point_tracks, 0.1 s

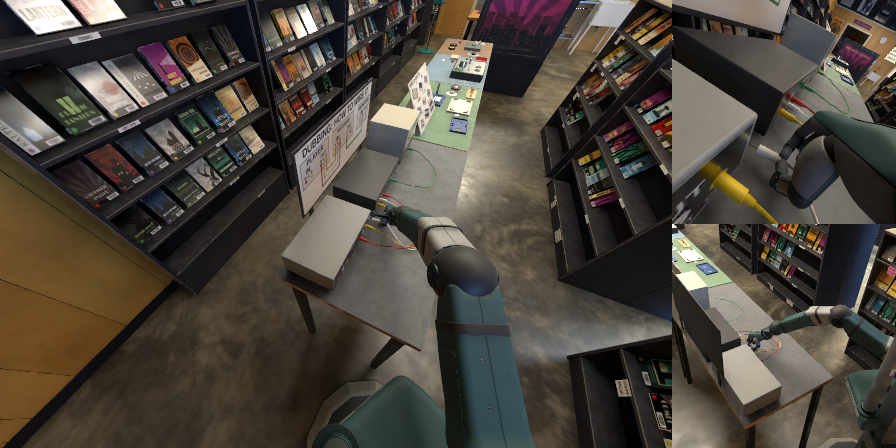R 189 -7 942, -27 50 82, 39 -73 57, 0, tips 18 36 106, 19 51 108, 6 45 63. Base. Head 57 51. Camera 750, 0 -62 -78
0: (393.7, 205.1, 0.843)
1: (379.3, 223.0, 0.936)
2: (380.6, 219.6, 0.947)
3: (0.018, 0.036, 0.106)
4: (0.019, 0.051, 0.108)
5: (0.006, 0.045, 0.063)
base: (0.000, 0.000, 0.000)
head: (0.998, 0.899)

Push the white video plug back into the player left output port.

0: (396.2, 203.6, 0.832)
1: (381.4, 221.9, 0.925)
2: (382.7, 218.4, 0.937)
3: (0.018, 0.040, 0.104)
4: (0.020, 0.047, 0.105)
5: (0.006, 0.045, 0.064)
